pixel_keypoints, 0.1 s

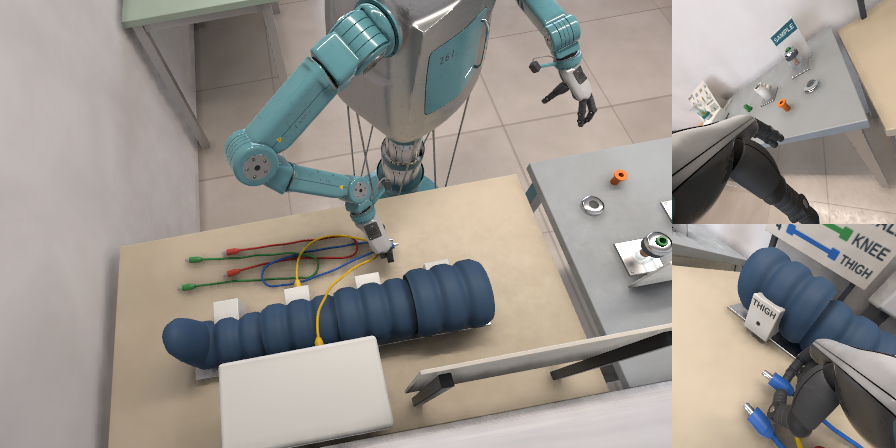R 137 69 1178, 28 36 89, 28 85 -44, 4, tips 18 33 106, 18 60 108, 6 45 63. L 642 -319 1217, 7 44 90, -70 -62 36, 96, tips 15 12 123, 21 -106 124, 4 -106 125. Base. Camera 1928, -7 -44 -90

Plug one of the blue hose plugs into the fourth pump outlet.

R538501504546520502547528505t501508496i502490495m500500500 L744283500 B500500500
